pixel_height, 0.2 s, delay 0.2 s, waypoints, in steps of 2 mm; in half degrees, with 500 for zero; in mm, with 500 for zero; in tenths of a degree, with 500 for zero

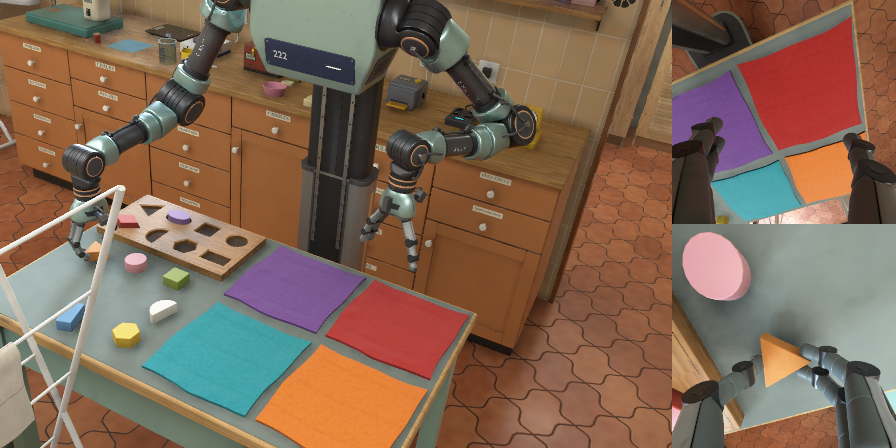R -508 958 1382, 0 100 0, -68 0 -73, 34, tips 0 -29 145, 12 25 146, -12 19 146. L 191 813 1254, -5 99 -10, 63 -5 -78, 126, tips 0 75 145, 12 -74 147, -12 -74 147. Base. Camera 1811, 5 52 85, 100 -9 0

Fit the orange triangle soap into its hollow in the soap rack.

R100227447500488500483t500510498i500492499m500495498 L389248499500500500500 B499500500
